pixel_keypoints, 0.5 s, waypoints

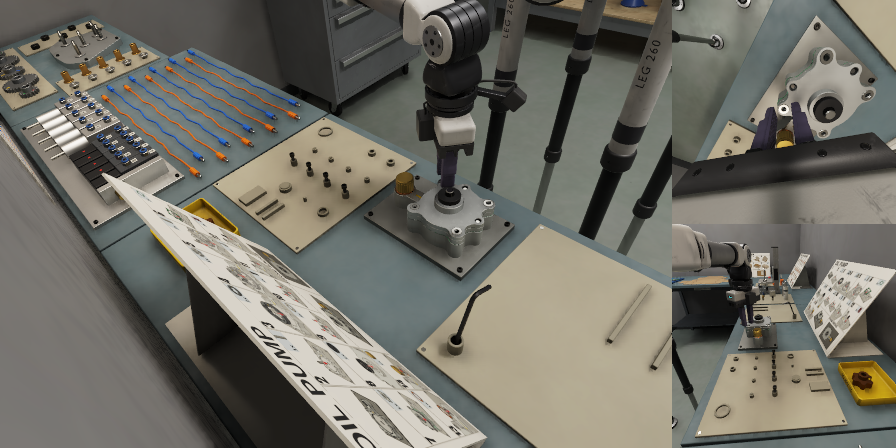R 175 -81 696, 13 70 71, 2 71 -70, 21. Base. Camera 527, -13 -69 -71

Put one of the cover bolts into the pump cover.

R565293522564383519567406520
